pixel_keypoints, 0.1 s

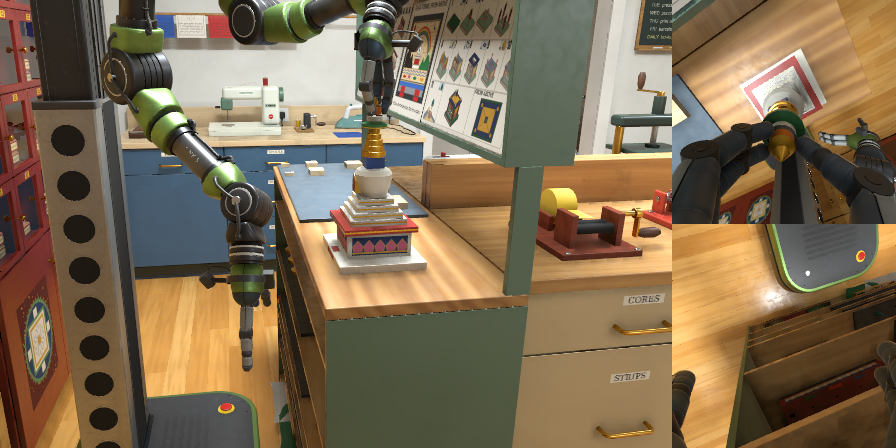R -148 198 1069, 4 87 49, 2 -49 87, 126, tips 0 -88 137, 12 87 138, -12 87 138. L 74 -223 1106, 0 95 30, -42 27 -86, 21, tips 0 19 144, 12 -18 146, -12 -20 147. Base. Camera 1277, 1 -95 -30

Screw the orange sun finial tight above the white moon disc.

R411579500413701500424623500t500500500i500500500m500500500 L539224501539325496537322504t500501500i500499500m500500500 B500500500
